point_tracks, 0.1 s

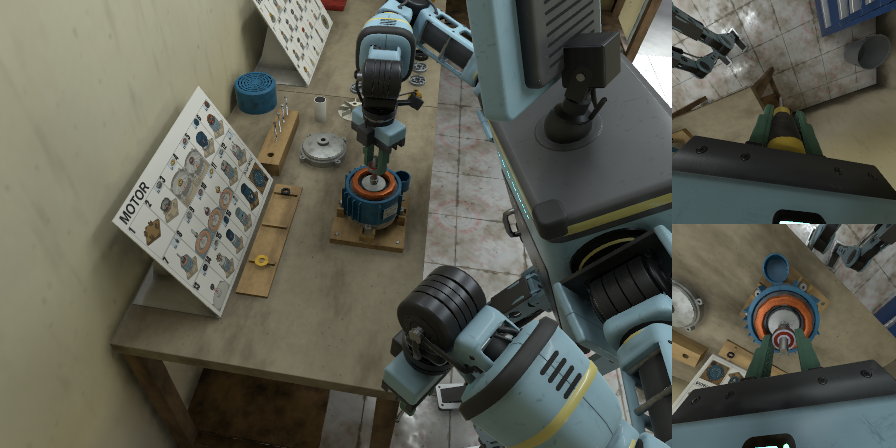R 84 -129 1123, -1 67 74, 65 57 -51, 30. L 109 229 699, 0 67 74, -71 52 -48, 29. Base. Camera 927, 1 -67 -74
0: (377.9, 117.0, 1.034)
1: (366.2, 157.1, 1.136)
2: (382.3, 169.1, 1.110)
10: (429.0, 350.2, 0.610)
11: (404.9, 407.2, 0.687)
12: (428.2, 382.3, 0.711)
base: (0.000, 0.000, 0.000)

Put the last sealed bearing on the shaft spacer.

0: (377.2, 126.2, 1.051)
1: (370.4, 168.5, 1.145)
2: (376.7, 173.3, 1.135)
10: (429.1, 350.1, 0.610)
11: (412.1, 399.6, 0.694)
12: (421.6, 389.5, 0.703)
